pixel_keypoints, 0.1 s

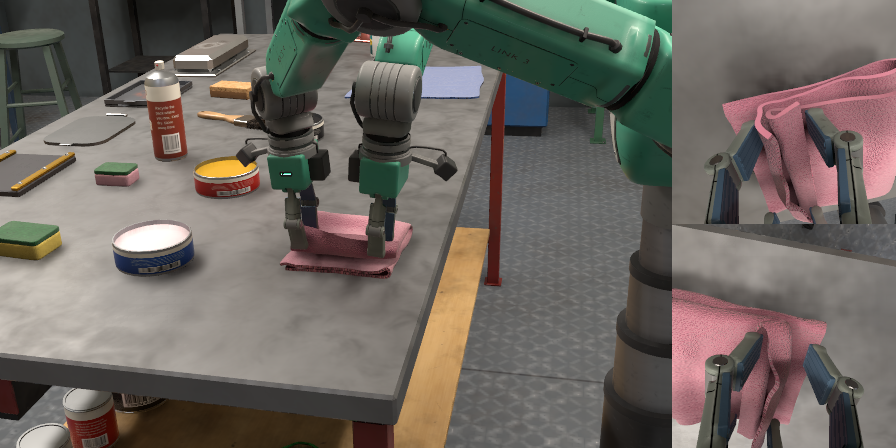R 63 23 1170, -2 89 46, -30 43 -85, 38. L -45 14 1219, 11 90 42, 29 -44 85, 38. Base. Camera 533, -5 -92 -40

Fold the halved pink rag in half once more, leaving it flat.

R547394491546505487535529485 L455386492471494488458517486 B500500500
